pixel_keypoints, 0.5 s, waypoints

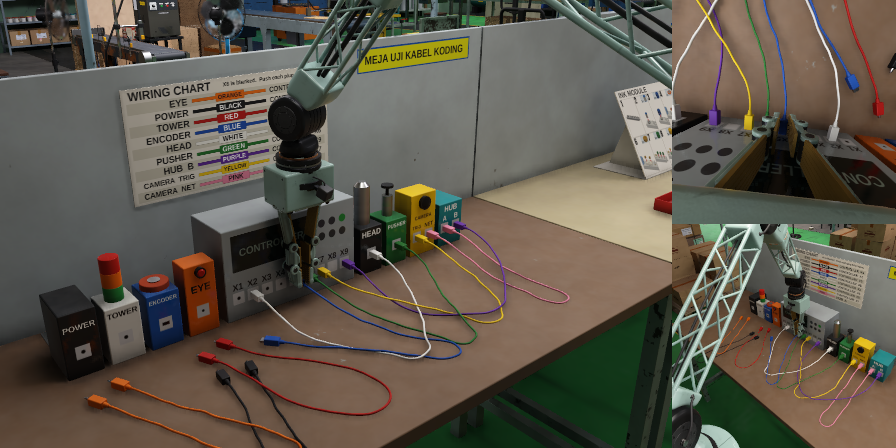R -73 104 1406, 0 92 40, -79 24 -56, 15. Base. Camera 1540, -2 -93 -37

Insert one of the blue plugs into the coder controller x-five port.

R463494500473568503455577497 B500500500
